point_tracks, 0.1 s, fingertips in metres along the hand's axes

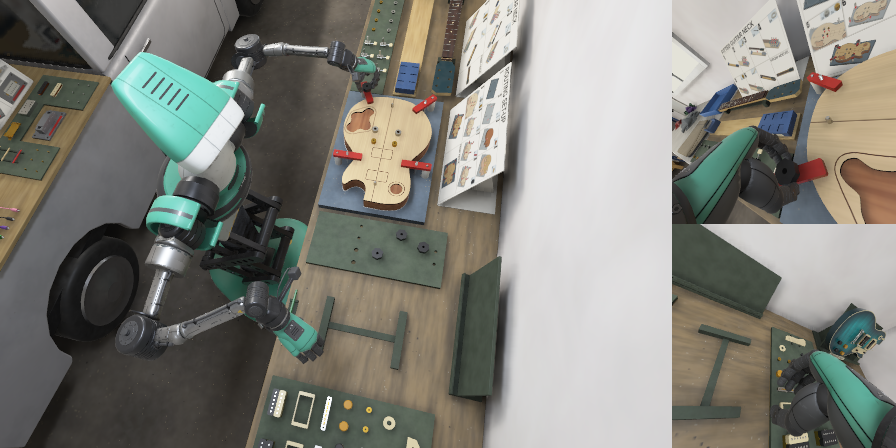R -69 294 1084, 8 42 90, 78 53 -32, 28, tips 15 25 124, 21 68 125, 4 69 125, -12 69 122, -27 71 109. L 115 -511 1574, 8 42 90, -89 44 -13, 30, tips 16 -23 124, 24 -68 125, 6 -69 125, -10 -43 55, -22 -42 50. Base. Camera 1303, -8 -43 -90
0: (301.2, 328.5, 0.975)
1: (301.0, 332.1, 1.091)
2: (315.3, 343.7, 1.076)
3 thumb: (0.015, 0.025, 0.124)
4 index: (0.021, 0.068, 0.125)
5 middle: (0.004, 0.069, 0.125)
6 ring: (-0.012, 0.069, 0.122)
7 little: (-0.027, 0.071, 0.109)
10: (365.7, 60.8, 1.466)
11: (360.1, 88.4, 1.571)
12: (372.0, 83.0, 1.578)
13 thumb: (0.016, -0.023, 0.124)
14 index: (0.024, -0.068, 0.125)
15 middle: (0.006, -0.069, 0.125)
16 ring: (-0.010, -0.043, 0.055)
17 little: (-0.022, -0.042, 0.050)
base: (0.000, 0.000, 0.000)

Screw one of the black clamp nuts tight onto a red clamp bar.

0: (301.3, 328.7, 0.975)
1: (301.1, 332.2, 1.091)
2: (315.4, 343.9, 1.076)
3 thumb: (0.015, 0.025, 0.125)
6 ring: (-0.012, 0.070, 0.122)
7 little: (-0.028, 0.072, 0.109)
10: (365.7, 60.9, 1.466)
11: (361.9, 87.7, 1.572)
12: (370.3, 83.8, 1.576)
13 thumb: (0.018, -0.040, 0.120)
14 index: (0.022, -0.058, 0.123)
15 middle: (0.007, -0.062, 0.123)
16 ring: (-0.011, -0.042, 0.056)
